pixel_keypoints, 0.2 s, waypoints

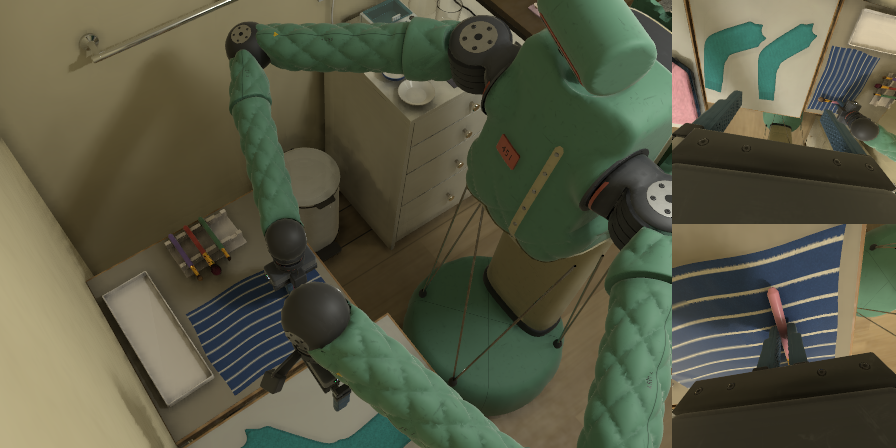R -99 150 1553, 3 56 83, 84 -46 29, 11. L -26 228 1021, 0 53 85, -55 -71 44, 110. Base. Camera 2224, 0 -53 -85

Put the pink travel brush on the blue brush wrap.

R453555501453599502462591501 L480674500460668500505770500 B500500500
